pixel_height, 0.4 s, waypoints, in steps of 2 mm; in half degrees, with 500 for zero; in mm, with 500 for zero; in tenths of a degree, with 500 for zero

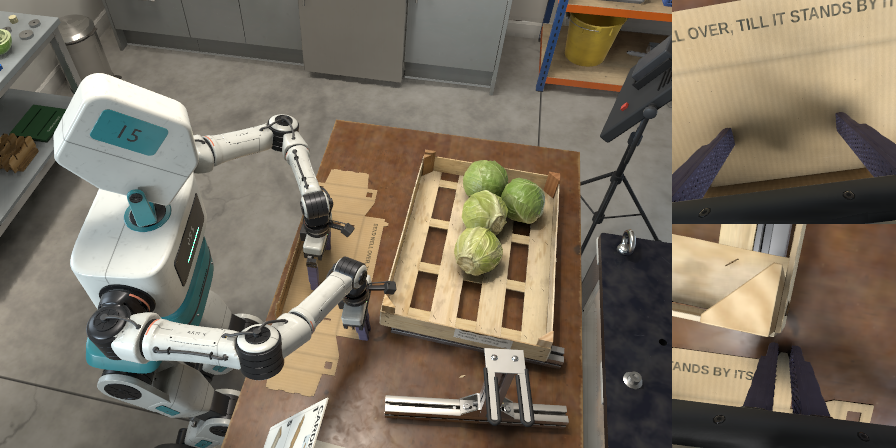R 25 1396 772, 13 99 -3, -21 0 -98, 15. L -90 1395 979, 0 100 0, -21 0 -98, 128. Base. Camera 2170, -3 78 63, 100 4 0

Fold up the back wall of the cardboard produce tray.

R363329392500500501485 L320266384502499500501 B500500500
